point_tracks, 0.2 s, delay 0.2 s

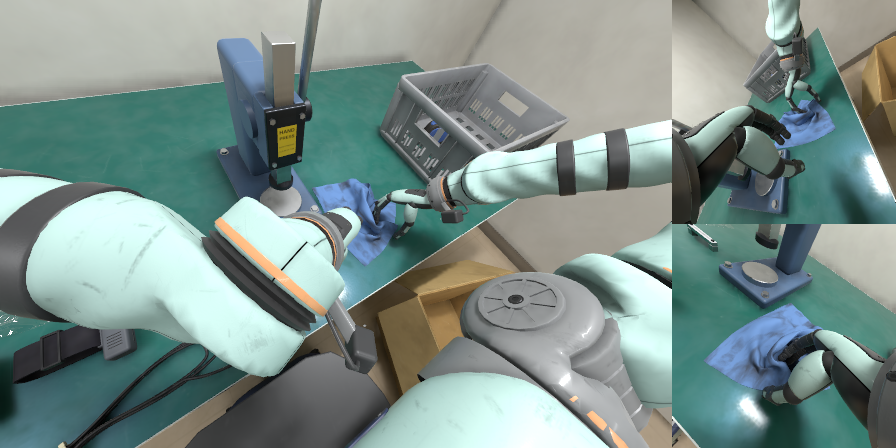R 111 6 498, -31 75 59, -68 -61 41, 44, tips 12 13 105, 17 65 105, 2 74 107. L -2 37 324, -12 42 90, -51 76 -42, 34, tips 13 -16 105, 18 -62 105, 4 -63 106. Camera 427, 19 -51 -84
0: (414.6, 178.2, 0.428)
1: (398.0, 235.1, 0.485)
2: (375.2, 217.1, 0.511)
3: (0.012, 0.013, 0.105)
4: (0.017, 0.065, 0.105)
5: (0.002, 0.074, 0.107)
10: (347.9, 209.6, 0.216)
11: (323.4, 265.3, 0.313)
12: (342.8, 234.7, 0.335)
13: (0.013, -0.016, 0.105)
14: (0.018, -0.062, 0.105)
15: (0.004, -0.063, 0.106)

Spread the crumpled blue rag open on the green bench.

0: (424.9, 163.6, 0.402)
1: (406.9, 219.9, 0.475)
2: (386.0, 208.0, 0.488)
3: (0.013, 0.024, 0.103)
4: (0.017, 0.057, 0.104)
5: (0.004, 0.067, 0.105)
10: (363.5, 206.5, 0.236)
11: (334.7, 261.7, 0.330)
12: (351.3, 232.8, 0.354)
